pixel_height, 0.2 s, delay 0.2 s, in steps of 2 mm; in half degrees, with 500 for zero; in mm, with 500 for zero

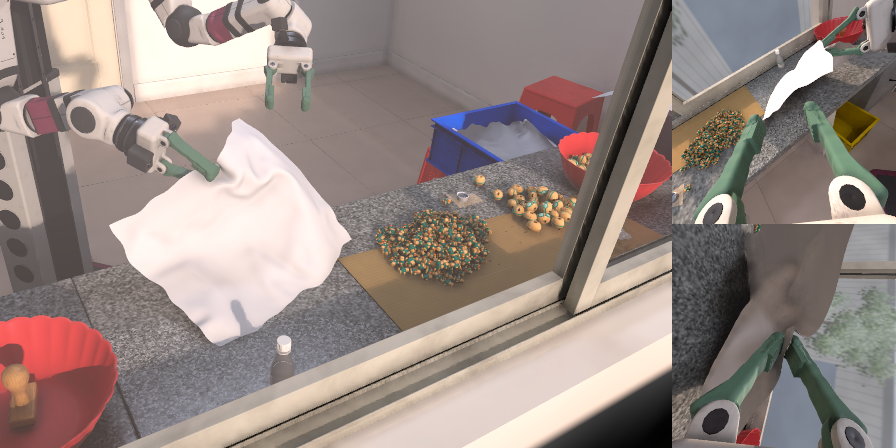R -166 510 875, 91 32 -26, 23 -92 -32, 1. L -55 467 1098, 3 41 -91, -100 0 -4, 50. Camera 1433, 4 56 83, 100 -8 0

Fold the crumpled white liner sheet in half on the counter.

R208174462500500500499 L287099483
